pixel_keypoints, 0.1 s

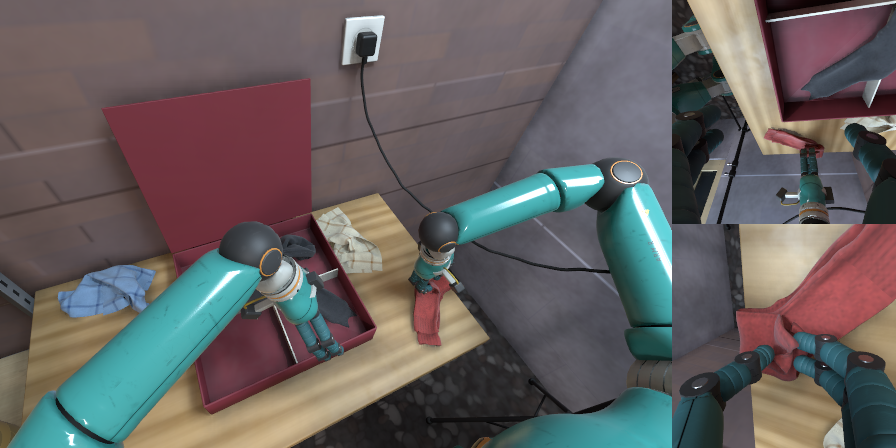R 229 134 786, 18 51 84, -84 53 -14, 16, tips 0 -17 146, 12 16 147, -12 16 147. L -25 159 564, 32 54 78, -27 -74 62, 109, tips 0 64 146, 12 -63 147, -12 -63 146. Base. Camera 1447, 8 -65 -75

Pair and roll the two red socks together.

R602545503599575503585589496t500497500i500503500m500503500 L456596500477586502495693497t500500500i500500500m500499501
